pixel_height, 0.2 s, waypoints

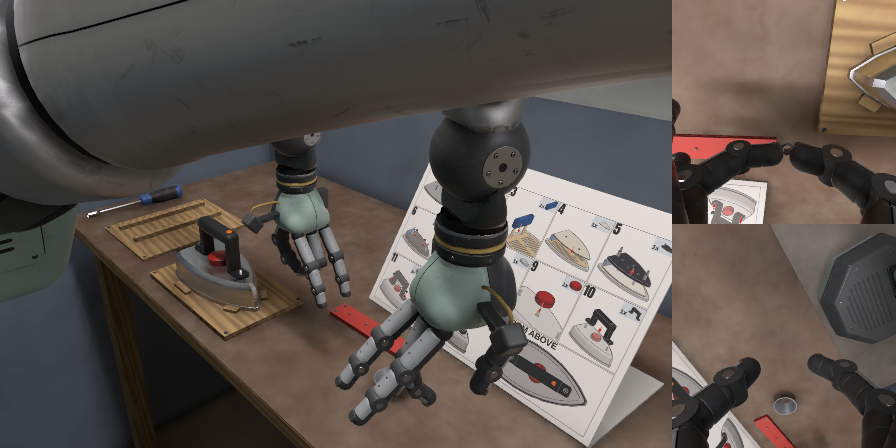R 111 372 423, 0 100 0, -97 0 -26, 36, tips 0 -28 145, 23 102 130, 0 26 146, -23 102 129. L -59 451 772, 0 100 1, -63 0 77, 4, tips 0 13 130, 23 -83 143, 0 -8 131, -23 -82 143. Base. Camera 550, 0 43 90, 100 1 0

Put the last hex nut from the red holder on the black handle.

R453385178500500500501t500499500i500501500m500500500r500501499 L282268101500452501496t500496498i500500500m500505497r500500500 B500500500
